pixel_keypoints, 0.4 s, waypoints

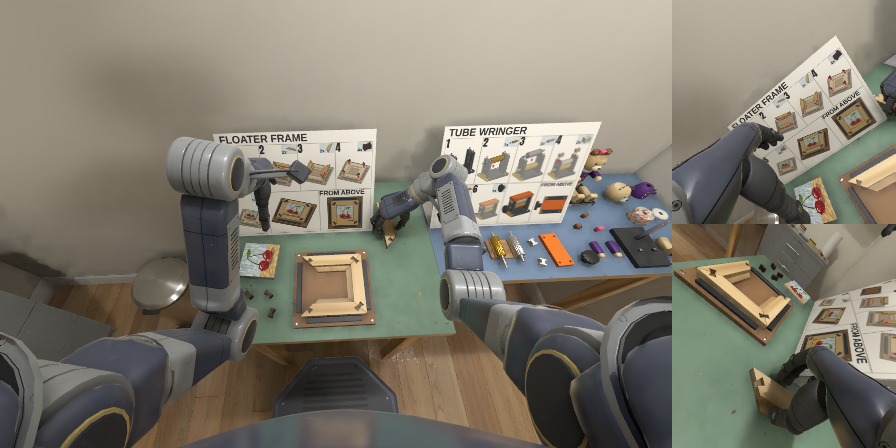R 160 11 802, 0 54 84, -100 9 -5, 37, tips 15 21 125, 24 73 126, 6 73 126, -10 40 66, -21 39 60. L -140 -47 549, 0 55 84, 5 84 -55, 96, tips 15 12 123, 21 -106 124, 4 -106 125, -13 -107 122, -28 -104 102. Base. Camera 710, 0 -54 -84

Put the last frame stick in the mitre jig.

R558471511559505509543507510t500500500i500500500m500500500r500500500l500500499 L417399500429500500434434500 B500500500
